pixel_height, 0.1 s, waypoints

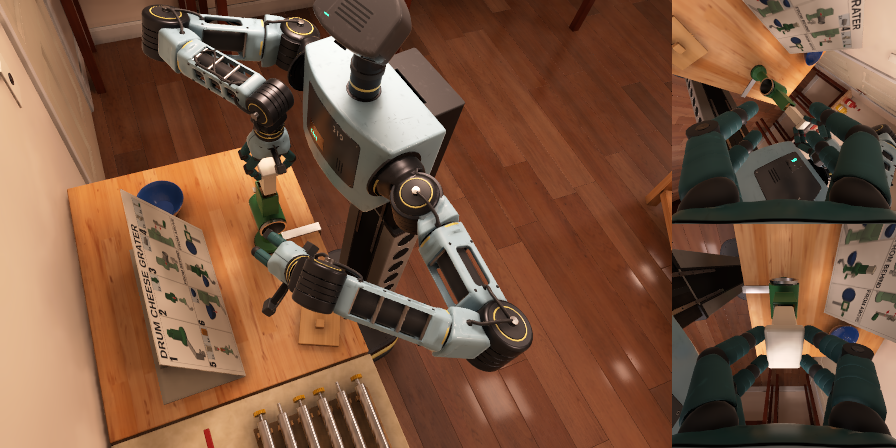R -69 963 726, -5 99 10, -93 -1 -37, 33, tips 19 -24 130, 19 26 131, -19 25 131, -19 -25 130. L -30 901 476, -31 73 61, -77 -57 29, 53, tips 18 34 131, 19 -35 131, -19 -34 131, -19 34 131. Base. Camera 1301, 7 85 52, 100 -8 0

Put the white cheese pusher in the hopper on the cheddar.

R265166333500499500485t500519494i500467485m500468485r500531487 L278254400499499500501i500500500m500499500r500500500 B500500500
